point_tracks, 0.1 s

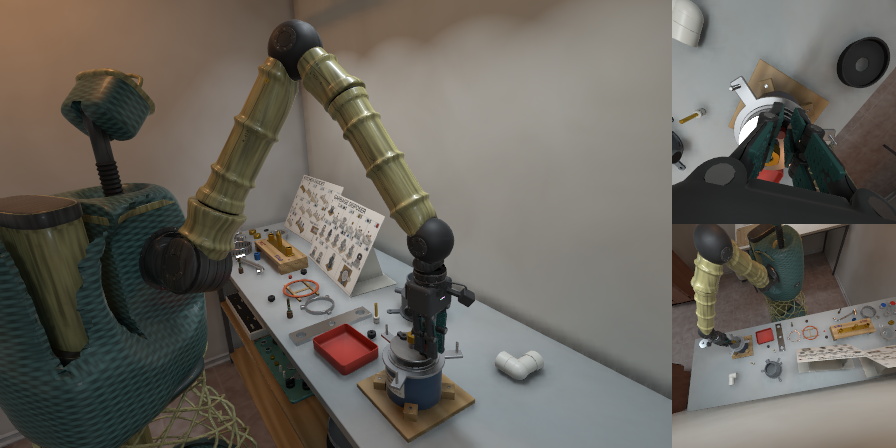R 194 249 800, 7 94 32, -72 27 -64, 13. Base. Camera 667, -7 -95 -32
0: (428.7, 291.5, 0.762)
1: (432.7, 339.2, 0.811)
2: (423.7, 346.6, 0.790)
base: (0.000, 0.000, 0.000)

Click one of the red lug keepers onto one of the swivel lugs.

0: (428.4, 292.1, 0.764)
1: (430.8, 341.1, 0.808)
2: (425.3, 345.6, 0.796)
